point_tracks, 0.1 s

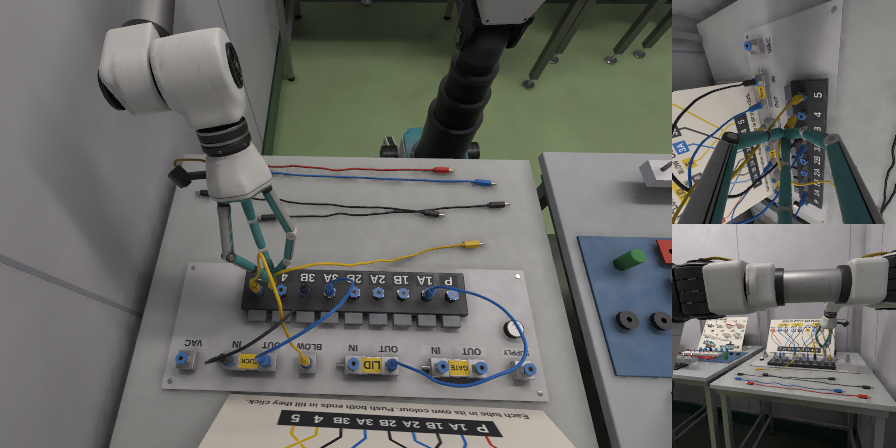R -99 74 550, 16 82 54, 60 -52 61, 0, tips 0 -5 200, 3 3 200, -3 5 201. Base. Camera 654, -1 -43 -90
0: (247.1, 204.3, 0.485)
1: (265.0, 275.4, 0.544)
2: (274.4, 267.6, 0.556)
3: (0.000, -0.005, 0.200)
4: (0.003, 0.003, 0.200)
5: (-0.003, 0.005, 0.201)
base: (0.000, 0.000, 0.000)

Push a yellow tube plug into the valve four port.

0: (246.5, 205.2, 0.489)
1: (263.9, 277.1, 0.546)
2: (277.1, 266.8, 0.561)
3: (0.000, 0.007, 0.195)
4: (-0.010, -0.006, 0.194)
5: (0.010, -0.006, 0.194)
